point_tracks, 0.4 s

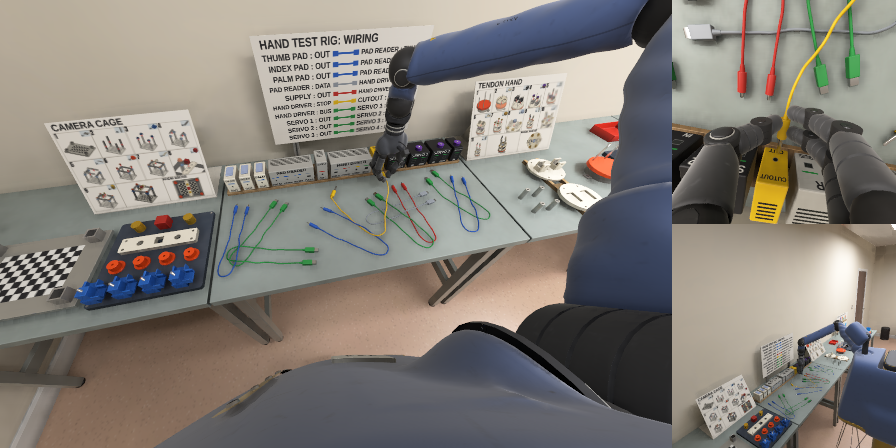R 190 -192 862, 1 61 80, -94 29 -20, 4, tips 0 -13 176, 15 13 178, -15 14 178. Base. Head -12 52. Camera 619, 0 -61 -79
0: (390.1, 145.7, 0.767)
1: (387.2, 172.4, 0.865)
2: (381.5, 174.0, 0.860)
3: (0.000, -0.013, 0.176)
4: (0.015, 0.013, 0.178)
5: (-0.015, 0.014, 0.178)
base: (0.000, 0.000, 0.000)
head: (-0.208, 0.907)

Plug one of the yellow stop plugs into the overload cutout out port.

0: (390.1, 145.7, 0.766)
1: (386.7, 172.6, 0.864)
2: (382.1, 173.8, 0.860)
3: (0.000, 0.002, 0.170)
4: (0.015, 0.001, 0.173)
5: (-0.015, 0.001, 0.173)
